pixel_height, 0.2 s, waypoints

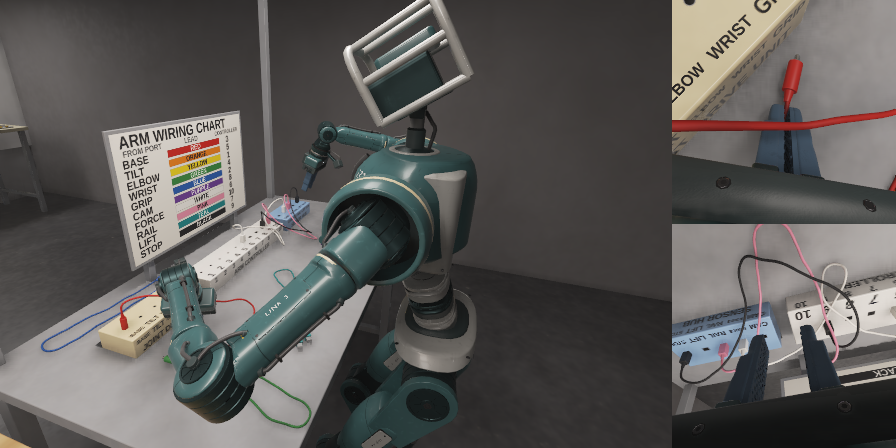R -93 385 1266, -33 94 11, -33 0 -94, 30. L -328 575 744, -11 85 52, 98 1 19, 3. Base. Camera 598, 1 39 92, 100 -3 0

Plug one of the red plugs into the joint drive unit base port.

R306185213500500500500 L201321023500500500497 B500500500
